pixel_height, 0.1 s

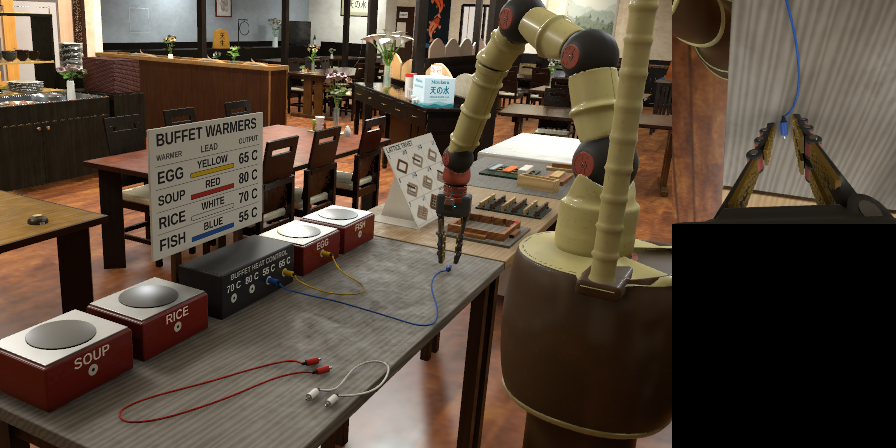R 343 626 1853, 0 100 0, -96 0 29, 27. Base. Camera 674, 1 28 96, 100 -4 0

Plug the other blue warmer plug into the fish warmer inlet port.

R448258038500499500500 B500500500
